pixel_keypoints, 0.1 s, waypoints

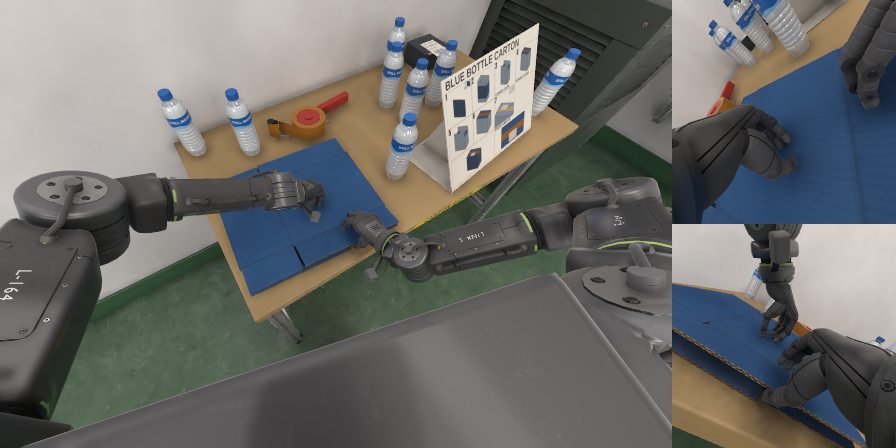R 36 24 680, -38 21 90, -42 -91 3, 36, tips 15 11 105, 18 60 105, 3 60 105, -10 61 102, -23 63 92. L -57 -45 729, 0 50 87, -47 77 -44, 20, tips 11 -24 104, 17 -56 105, 3 -58 105, -10 -59 102, -23 -60 92. Base. Head -17 60. Camera 632, 0 -50 -87

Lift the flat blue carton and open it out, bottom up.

R533478479512506483505487482t502521497i500500500l500500500 L475434507474487503483467508t502502500i501498501m500500500r500500500l500500500 B500501500 E501500
